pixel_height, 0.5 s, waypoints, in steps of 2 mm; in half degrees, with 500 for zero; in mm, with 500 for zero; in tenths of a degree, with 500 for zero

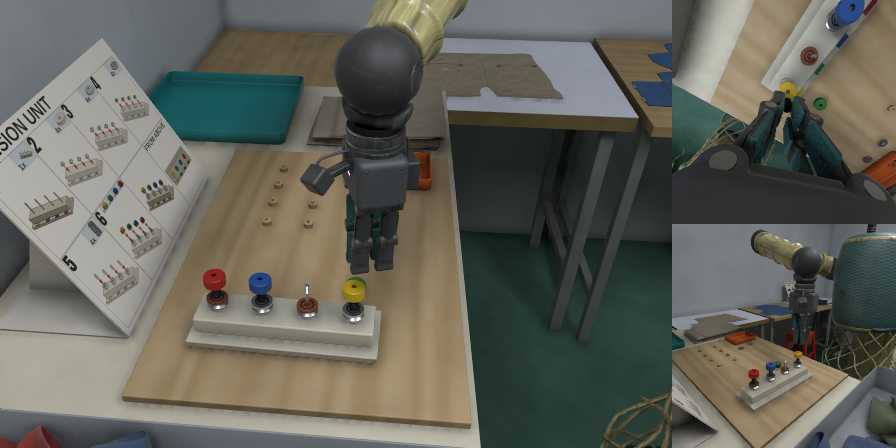R 40 474 604, -1 100 0, -21 0 98, 11. Base. Camera 1426, 0 58 81, 100 0 0

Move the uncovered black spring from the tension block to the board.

R423302438500500499497 B500500500
